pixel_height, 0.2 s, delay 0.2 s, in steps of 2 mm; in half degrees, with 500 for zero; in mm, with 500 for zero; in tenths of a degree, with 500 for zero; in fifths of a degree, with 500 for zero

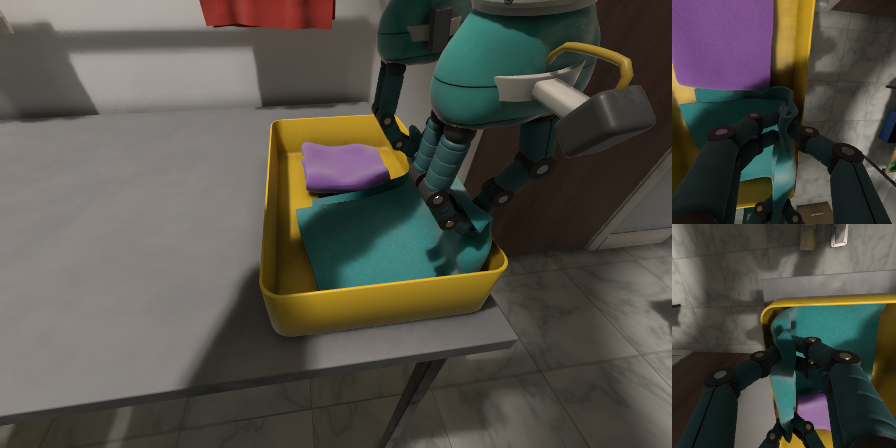R 117 156 194, 13 99 9, -98 14 -13, 2, tips 0 -10 143, 12 10 145, -12 9 145. L 99 154 327, 14 99 3, 98 -14 13, 6, tips 0 12 145, 12 -12 146, -12 -11 146. Base. Head -8 42. Camera 1041, 0 67 74, 100 0 0

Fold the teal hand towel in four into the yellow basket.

R458210442499500500498t500509496i500493497m500494497 L409139443499500500494t500489495i500510496m500509496 E500500
